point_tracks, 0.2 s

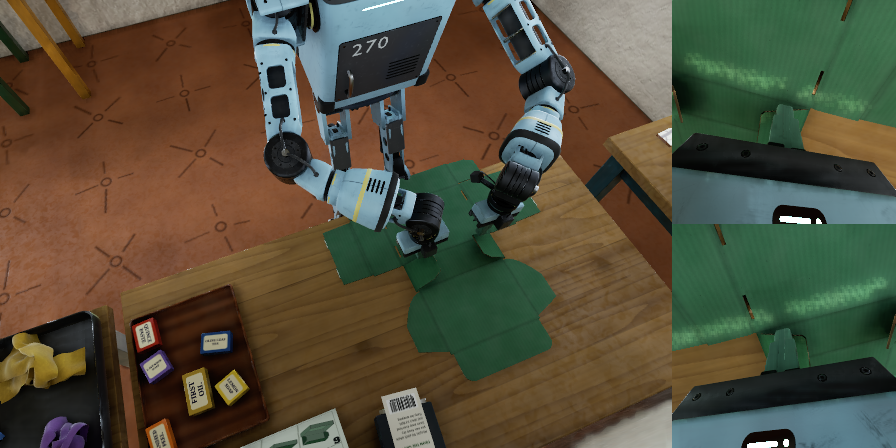R 213 73 1039, 13 45 89, 93 -37 5, 0. L 376 16 1063, -6 52 85, 93 -28 24, 0. Base. Camera 999, -3 -48 -88
0: (421.9, 231.7, 0.932)
1: (415.6, 253.4, 1.038)
2: (422.8, 250.5, 1.039)
10: (499.0, 203.0, 0.961)
11: (483.5, 228.0, 1.065)
12: (477.0, 230.2, 1.061)
base: (0.000, 0.000, 0.000)

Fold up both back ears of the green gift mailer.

0: (404.9, 218.9, 0.942)
1: (398.8, 242.1, 1.048)
2: (406.0, 239.3, 1.049)
10: (499.1, 184.2, 0.978)
11: (484.8, 209.9, 1.084)
12: (478.3, 212.1, 1.079)
